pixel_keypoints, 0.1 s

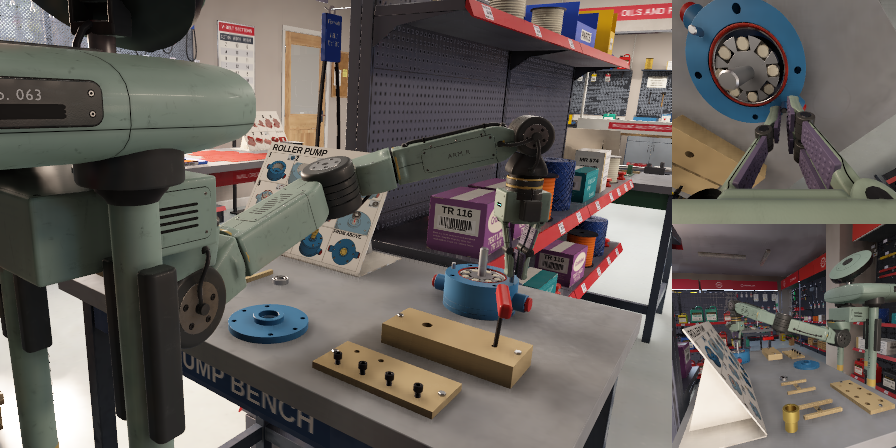R 335 82 984, -3 97 24, 100 1 8, 7. Base. Camera 399, 3 -97 -24

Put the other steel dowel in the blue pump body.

R683471501671564501681564500
